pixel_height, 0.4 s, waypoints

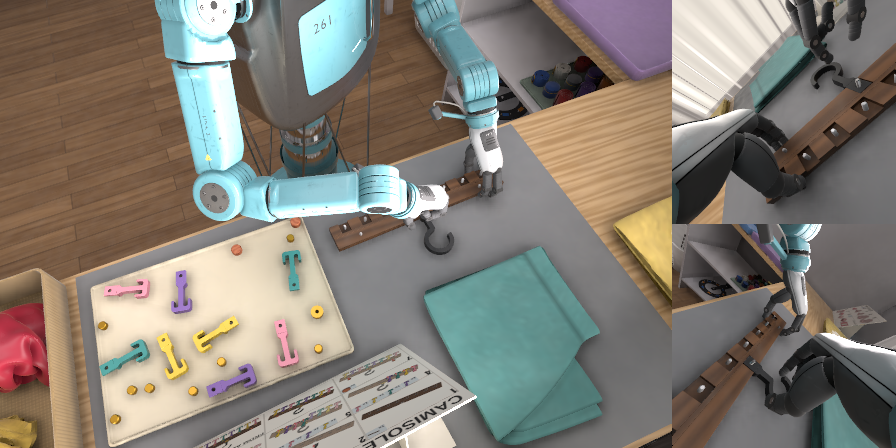R 140 822 469, 4 100 -1, 93 -3 37, 20, tips 15 22 125, 15 70 126, 6 44 74. L 274 864 591, 0 100 0, -38 0 92, 50, tips 15 -15 124, 21 -79 125, 4 -80 125. Base. Camera 880, -4 87 49, 100 5 0

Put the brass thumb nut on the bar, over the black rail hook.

R394237098501479505499t500499500i500500500m500499500 L475180017500500500485t501466491i500524495m500512498
